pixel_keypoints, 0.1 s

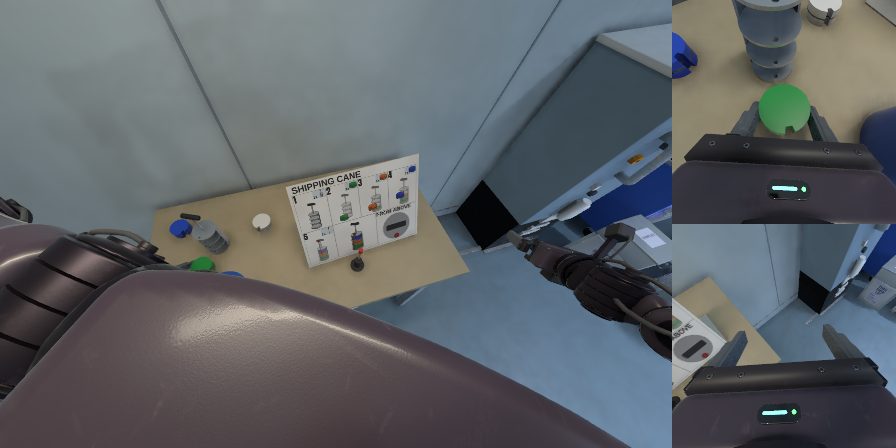R 486 48 536, 28 -28 92, 93 32 -19, 110. L -448 149 747, 31 -18 93, 90 37 -23, 66. Base. Camera 751, 0 -51 -86

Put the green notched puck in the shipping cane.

R734563500671515500731542500 L329588502375572504357558500 B500500500
